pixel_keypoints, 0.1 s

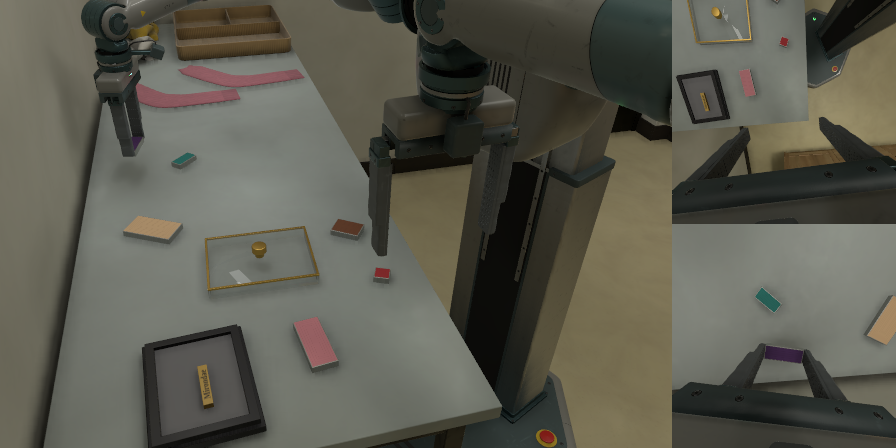R -438 -177 1263, -1 81 58, 1 58 -81, 69. L 116 9 688, 0 82 57, 95 -18 25, 128. Base. Camera 1465, 0 -82 -58

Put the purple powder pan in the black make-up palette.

R290308467309376468294403470 L608373500 B500500500
